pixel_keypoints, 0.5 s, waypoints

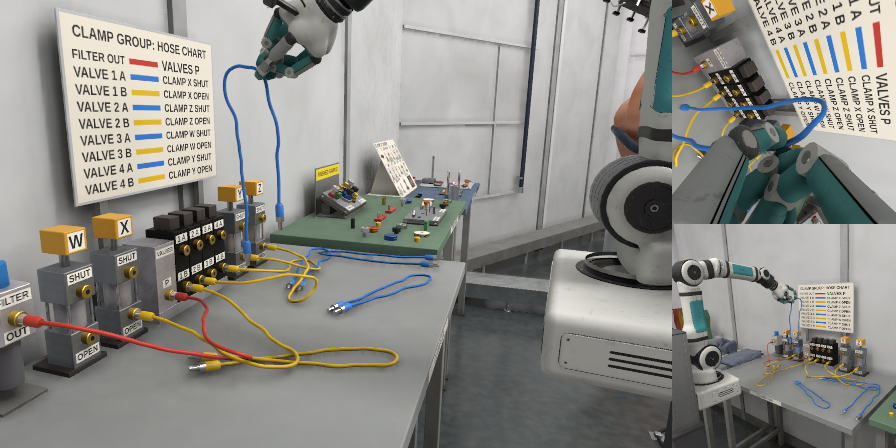R -121 -261 863, -72 50 48, 26 -44 86, 14, tips 0 -9 147, -20 7 93, 16 21 147, -5 8 146, 12 4 124. Base. Camera 393, 1 -98 -22

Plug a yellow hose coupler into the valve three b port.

R477198500426272507430269493t500505497i500500501m500500500r503496497l500500500 B500500500
